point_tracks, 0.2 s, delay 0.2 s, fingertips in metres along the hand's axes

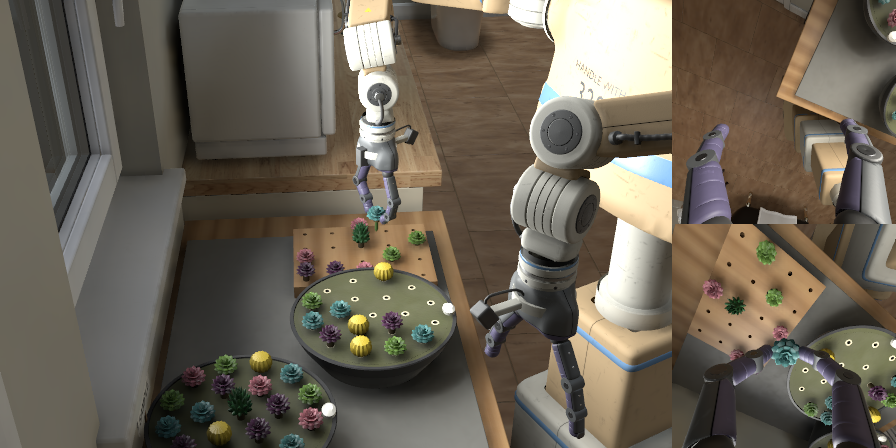R 71 -23 1570, 1 85 52, 58 42 -70, 26, tips 0 -20 145, 0 23 146. L 221 179 1000, 2 85 53, -47 -46 76, 126, tips 0 75 146, 0 -74 147. Base. Camera 982, -2 -85 -53
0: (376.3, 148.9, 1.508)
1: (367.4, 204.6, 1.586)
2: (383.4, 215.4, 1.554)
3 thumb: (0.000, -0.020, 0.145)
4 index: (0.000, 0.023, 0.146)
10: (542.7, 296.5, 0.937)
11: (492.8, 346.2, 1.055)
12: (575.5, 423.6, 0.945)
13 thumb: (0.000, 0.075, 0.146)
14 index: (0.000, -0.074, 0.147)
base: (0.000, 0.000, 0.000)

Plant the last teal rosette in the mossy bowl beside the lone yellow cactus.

0: (402.7, 170.1, 1.440)
1: (396.6, 228.7, 1.515)
2: (404.8, 237.6, 1.490)
3 thumb: (0.000, 0.005, 0.134)
4 index: (0.000, -0.014, 0.128)
10: (542.9, 297.6, 0.937)
11: (492.9, 347.1, 1.055)
12: (575.7, 424.7, 0.945)
